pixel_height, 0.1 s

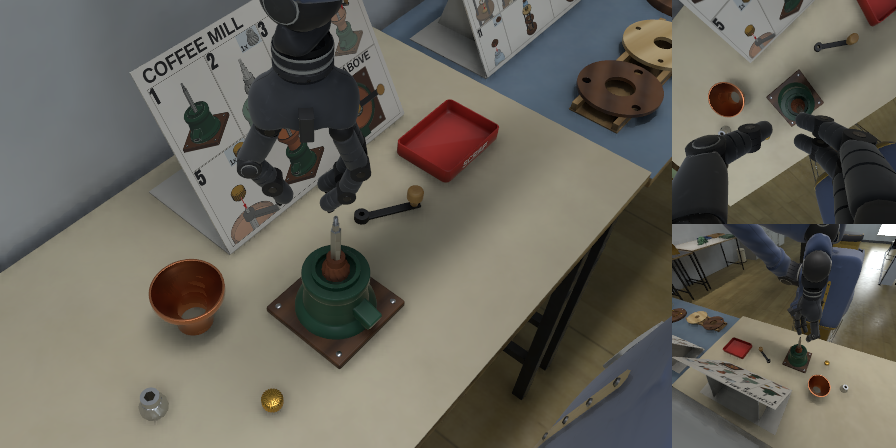R -34 618 567, -1 100 1, 100 1 9, 29, tips 0 -27 175, 15 24 177, -15 25 177. Camera 873, 0 77 64, 100 0 0

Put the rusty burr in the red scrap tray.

R329196238500504499507t500497501i500505501m500504501
